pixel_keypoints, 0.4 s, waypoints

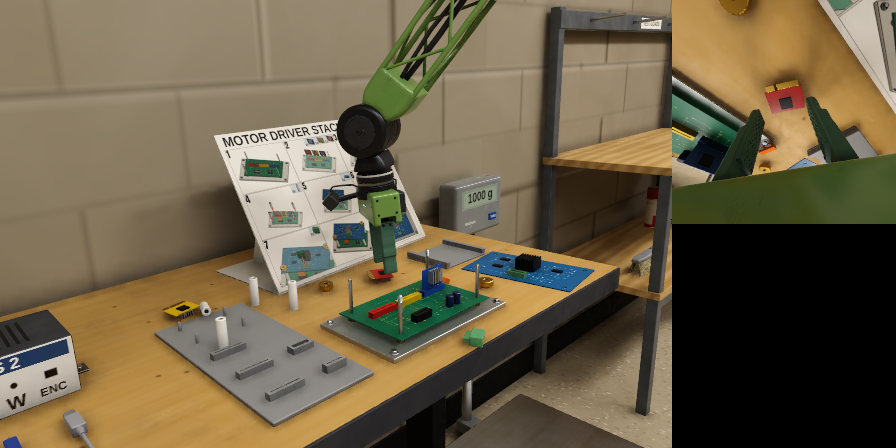R 88 73 979, 13 96 25, -20 -22 95, 56. Base. Camera 1157, -5 -96 -26

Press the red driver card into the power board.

R569458511556564499543544504 B500500500
